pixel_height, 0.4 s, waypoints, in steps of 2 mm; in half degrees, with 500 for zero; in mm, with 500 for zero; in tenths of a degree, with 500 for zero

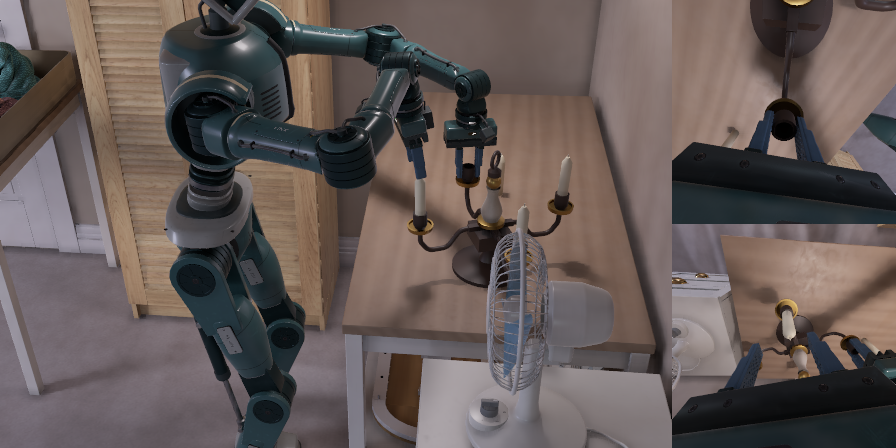R 133 830 1497, 17 99 2, -14 0 99, 64. L 268 961 1692, 0 100 -1, -100 0 -5, 29. Base. Camera 1940, -2 54 84, 100 3 0

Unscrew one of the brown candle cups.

R415163555500500500500 L467170490501491500496 B500500500
